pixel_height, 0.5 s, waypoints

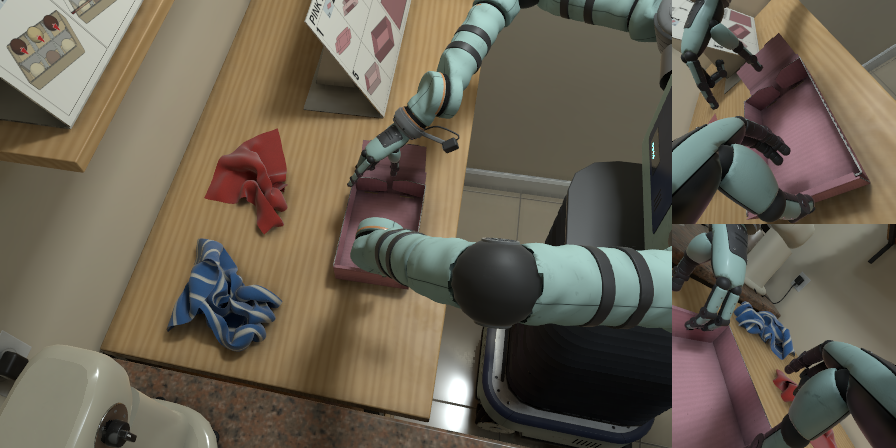R -16 927 638, -28 95 -15, -86 -31 -40, 59, tips 13 -10 103, 13 85 105, 5 37 63. L -4 960 478, 1 99 -14, 13 -14 -98, 46, tips 13 -11 104, 18 -71 105, 4 -69 106. Base. Camera 1038, -8 86 50, 100 9 0

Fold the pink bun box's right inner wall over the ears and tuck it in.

R395147121502538492501t500500500i499504499m500500500 L376245024516479503523t500515500i500488500m500486500 B500500500
